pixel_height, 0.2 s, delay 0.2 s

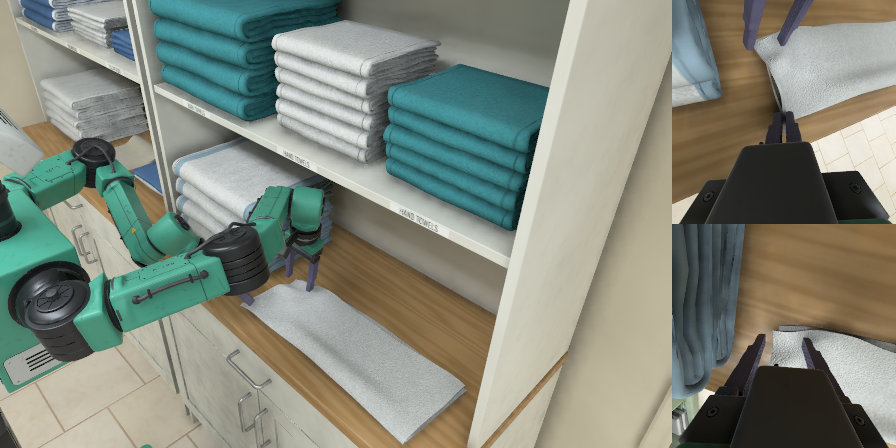R -84 783 961, -12 98 13, 78 18 -59, 54. L -195 776 883, 60 80 3, 46 -31 -83, 5. Camera 810, 0 55 84, 100 0 0

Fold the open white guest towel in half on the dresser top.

R294270026501505502497 L238293030501497502495
